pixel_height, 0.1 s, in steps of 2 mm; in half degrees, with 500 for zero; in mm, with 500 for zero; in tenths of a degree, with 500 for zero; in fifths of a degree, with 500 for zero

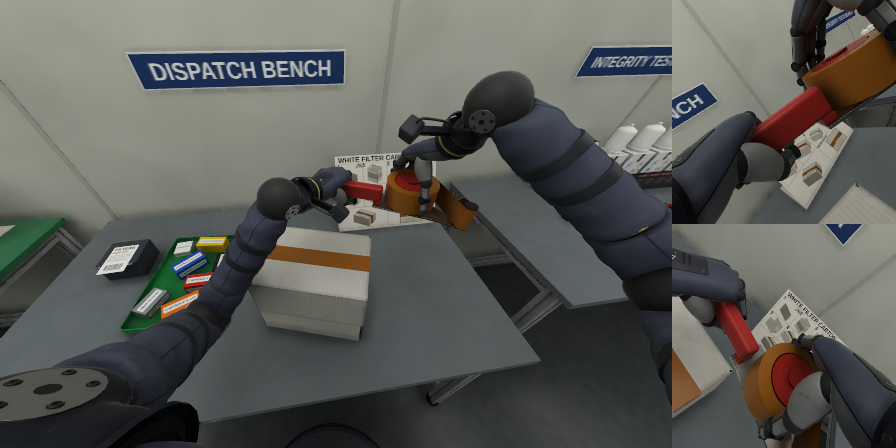R 158 271 406, 0 100 1, -25 -1 97, 96, tips 15 -8 123, 21 112 119, 4 110 124, -13 108 121, -28 104 102. L 33 326 455, 36 84 41, -43 54 -72, 0, tips 36 -62 104, 19 -35 73, 5 -34 71, -9 -30 67, -21 -29 65. Base. Head 16 42. Camera 1413, 0 67 74, 100 0 0

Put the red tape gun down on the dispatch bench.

R408191571500500500493t501523502i499489504m500488502r501494502l500502499 L348198544500500500500t498499500i501497496m500494494r499495493l499493490 B500500500 E499500
